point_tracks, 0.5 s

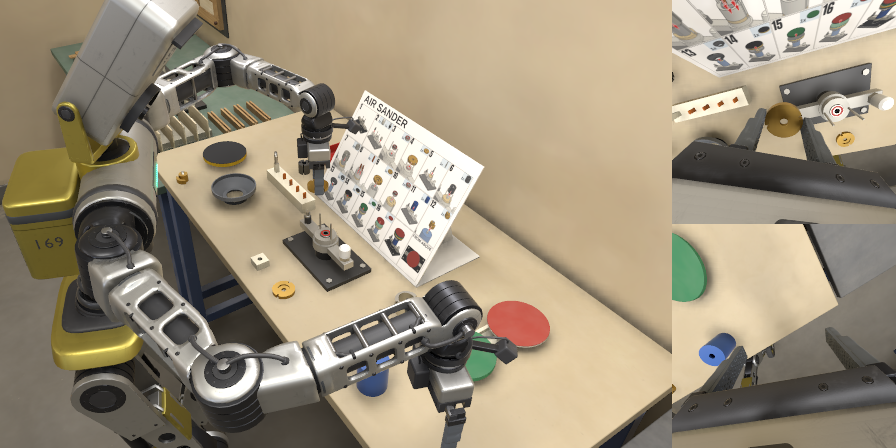R 146 275 903, -1 79 61, 22 60 -77, 110. L -41 -96 1406, 0 79 62, 10 62 -78, 49. Base. Camera 934, 0 -79 -62
0: (442.6, 354.8, 0.829)
1: (419.0, 373.1, 0.953)
2: (449.2, 446.1, 0.853)
10: (316.4, 136.5, 1.332)
11: (318.3, 190.2, 1.379)
12: (316.0, 173.5, 1.433)
base: (0.000, 0.000, 0.000)

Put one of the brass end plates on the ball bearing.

0: (442.7, 354.8, 0.830)
1: (419.1, 373.0, 0.953)
2: (449.3, 446.0, 0.853)
10: (323.5, 158.6, 1.257)
11: (324.9, 213.4, 1.307)
12: (323.5, 197.5, 1.354)
